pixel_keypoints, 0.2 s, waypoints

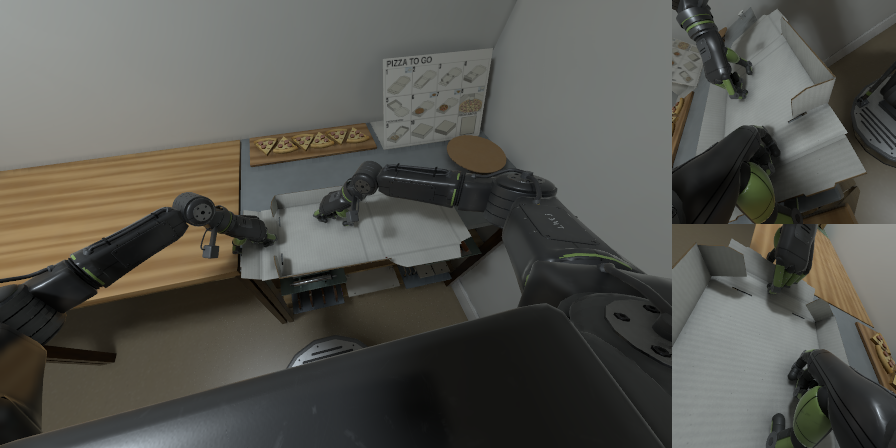R -1 1 733, 13 57 81, -96 -13 25, 30, tips 16 16 107, 16 78 107, 6 44 75, -10 40 66, -22 39 60. L -236 75 683, -16 60 79, -92 20 -34, 30, tips 17 -15 108, 17 -77 105, 6 -44 74, -10 -40 66, -21 -39 60. Base. Head -13 56. Camera 1432, 0 -56 -83

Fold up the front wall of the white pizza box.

R492467516508505509490502514t500500500i497515505m500500500r500500500l500500500 L419499512409539497429534509t499499499i499498502m500500501r500500500l500500499 B500500500
